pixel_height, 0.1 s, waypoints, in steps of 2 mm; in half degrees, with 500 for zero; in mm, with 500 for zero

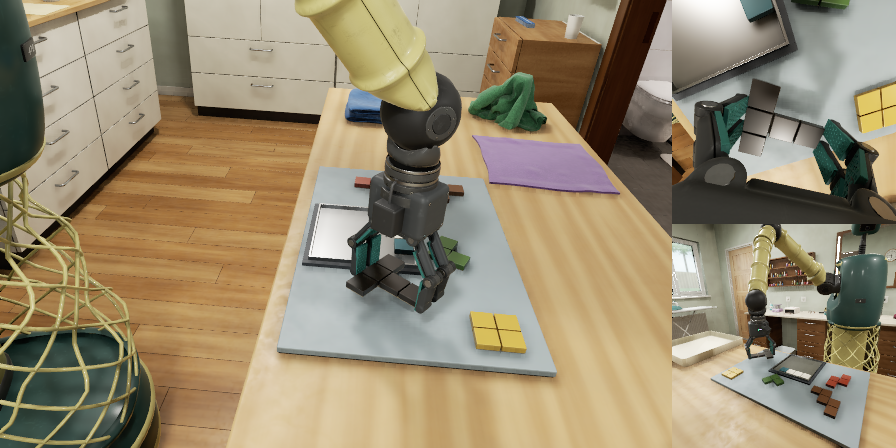R 99 414 532, 0 100 0, 74 0 -67, 92. Camera 1292, 3 53 85, 100 -5 0

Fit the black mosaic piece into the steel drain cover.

R392264440500437500494
